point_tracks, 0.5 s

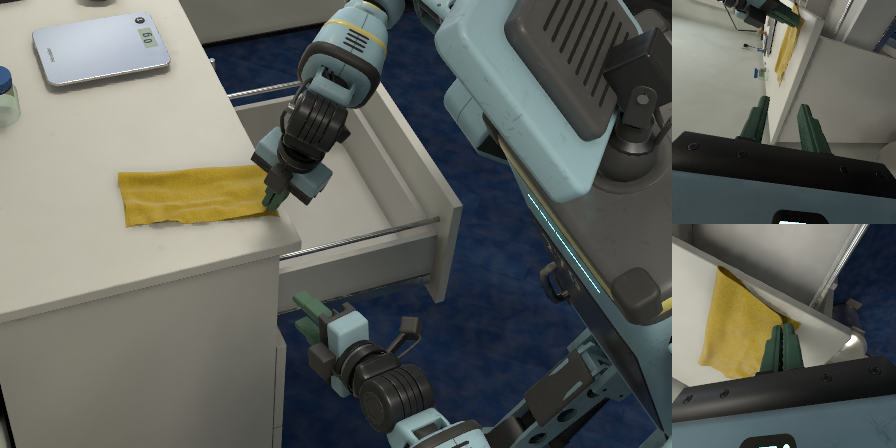R -99 -36 1744, -34 52 78, 77 64 -9, 2. L -43 121 1521, -57 -45 69, 5 82 58, 36. Camera 2064, 6 -70 -71
0: (295.9, 155.9, 1.650)
1: (266.1, 195.3, 1.745)
2: (276.8, 204.2, 1.743)
10: (354.6, 359.2, 1.438)
11: (304.9, 327.6, 1.537)
12: (302.1, 295.9, 1.505)

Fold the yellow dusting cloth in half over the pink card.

0: (301.1, 164.6, 1.652)
1: (264.0, 197.2, 1.747)
2: (283.7, 214.5, 1.745)
10: (354.6, 359.1, 1.438)
11: (304.9, 327.7, 1.537)
12: (302.0, 295.9, 1.505)
